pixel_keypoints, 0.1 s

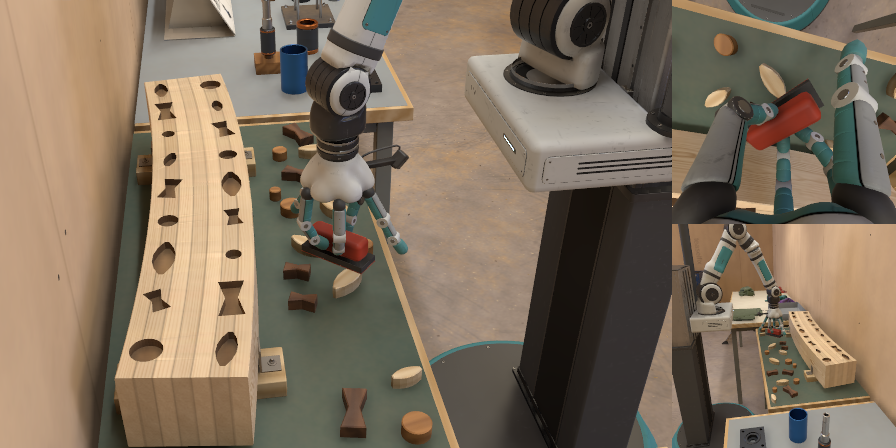R 2 21 1244, -1 82 57, -54 47 -69, 28, tips 0 -25 147, 95 -31 143, 13 17 146, -13 16 147, -98 -32 141. Base. Camera 826, 0 -83 -56

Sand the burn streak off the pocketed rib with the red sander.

R512461478515554475505572482t500527484i506499496m501479490r500477490l498499498 B500500500
